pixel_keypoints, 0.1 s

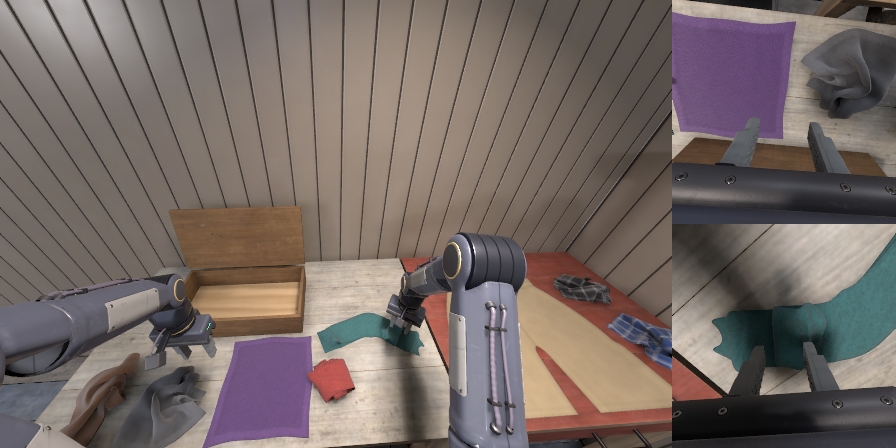R 221 357 780, -5 81 58, -88 -32 36, 40. L -339 318 555, 1 83 56, -100 5 -6, 51. Base. Camera 796, 0 -83 -56

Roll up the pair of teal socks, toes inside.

R572622495572658497556646496 L344648500 B500500500
